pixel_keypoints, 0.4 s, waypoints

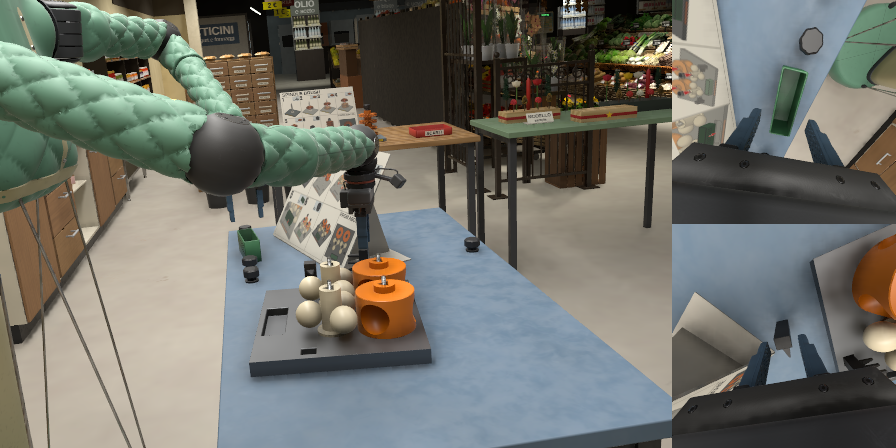R 61 35 1449, 7 96 27, -13 28 -95, 39. L -230 -24 1700, 8 96 27, -96 15 -25, 62. Base. Camera 1354, -8 -96 -27

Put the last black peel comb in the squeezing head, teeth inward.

R525466508529538508527551508 L405416500 B500500500
